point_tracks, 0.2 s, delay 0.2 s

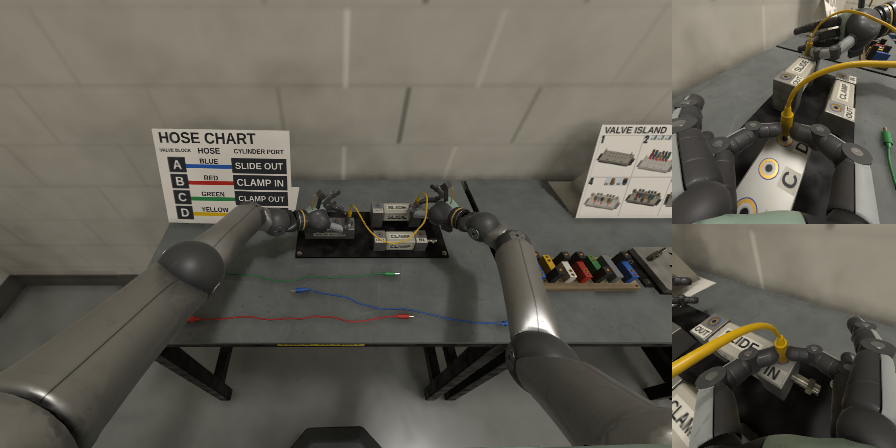R 258 -68 901, -48 -32 82, 85 -42 33, 6, tips 0 -15 129, 23 77 145, 0 9 131, -23 77 145. L 39 -25 881, 86 -9 50, 42 68 -61, 7, tips 0 15 129, 23 -90 138, 0 -9 131, -23 -90 138. Base. Camera 723, 0 -66 -75
0: (446.1, 212.8, 0.803)
1: (412.9, 203.3, 0.897)
2: (419.0, 200.1, 0.905)
3: (0.000, -0.015, 0.129)
4: (0.023, 0.077, 0.145)
5: (0.000, 0.009, 0.131)
6: (-0.023, 0.077, 0.145)
10: (312.6, 218.0, 0.821)
11: (349.4, 217.9, 0.873)
12: (345.6, 212.2, 0.889)
13: (0.000, 0.015, 0.129)
14: (0.023, -0.090, 0.138)
15: (0.000, -0.009, 0.131)
16: (-0.023, -0.090, 0.138)
base: (0.000, 0.000, 0.000)

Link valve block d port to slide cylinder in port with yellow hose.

0: (445.9, 213.1, 0.804)
1: (413.5, 203.2, 0.899)
2: (418.2, 200.7, 0.906)
3: (0.000, 0.001, 0.118)
5: (0.000, -0.015, 0.112)
6: (-0.023, 0.078, 0.145)
10: (312.2, 218.3, 0.820)
11: (348.6, 217.4, 0.874)
12: (345.7, 213.2, 0.886)
13: (0.000, 0.012, 0.127)
14: (0.023, -0.087, 0.140)
15: (0.000, -0.004, 0.129)
16: (-0.023, -0.087, 0.140)
